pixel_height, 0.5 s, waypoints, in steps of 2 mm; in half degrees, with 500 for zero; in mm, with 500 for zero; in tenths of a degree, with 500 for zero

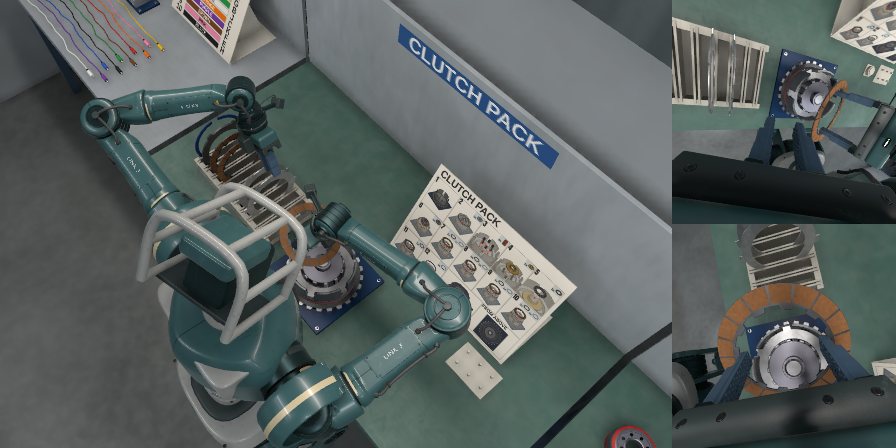R -70 1270 674, -27 90 33, 78 0 63, 86. L -164 1188 808, 24 92 -31, 58 -39 -71, 24. Base. Camera 2328, -1 88 48, 100 1 0

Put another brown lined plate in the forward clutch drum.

R320250505469500475503 L265164546531500525500 B500500500
